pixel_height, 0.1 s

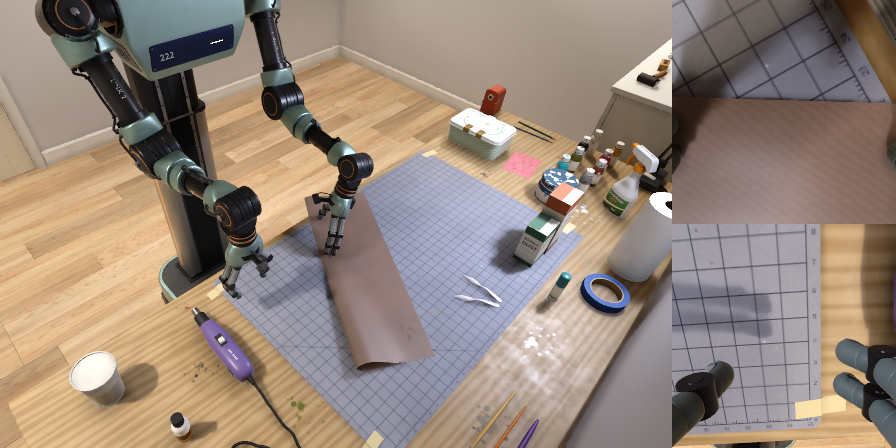R -174 825 649, -1 100 0, -72 0 -70, 62, tips 0 -40 146, 12 40 147, -12 39 147. L 4 899 894, -31 94 -9, -22 3 98, 126, tips 0 74 145, 12 -73 146, -12 -74 146. Camera 916, 3 70 72, 100 -4 0

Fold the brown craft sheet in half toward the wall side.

R248280091500500500499t500500500i500500500m500500500 L317234014497488508499t500498501m500502501
